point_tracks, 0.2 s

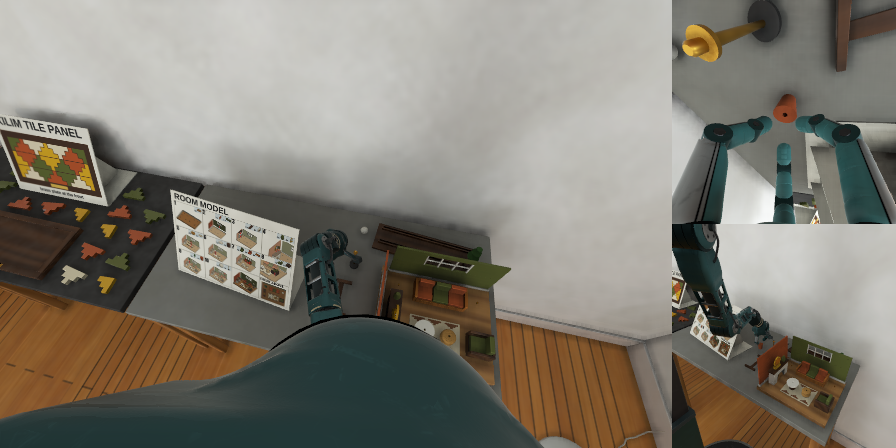R -37 89 964, -21 25 95, -84 45 -30, 33, tips 0 -25 153, 21 12 153, -21 12 152. Base. Camera 922, 0 -55 -83
0: (330.7, 243.0, 0.851)
1: (330.5, 245.9, 0.972)
2: (317.1, 253.4, 0.956)
3: (0.000, -0.025, 0.153)
4: (0.021, 0.012, 0.153)
5: (-0.021, 0.012, 0.152)
base: (0.000, 0.000, 0.000)

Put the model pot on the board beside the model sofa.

0: (330.6, 243.5, 0.854)
1: (330.6, 246.2, 0.975)
2: (317.0, 253.9, 0.959)
3: (0.000, -0.025, 0.152)
4: (0.022, 0.012, 0.153)
5: (-0.022, 0.012, 0.152)
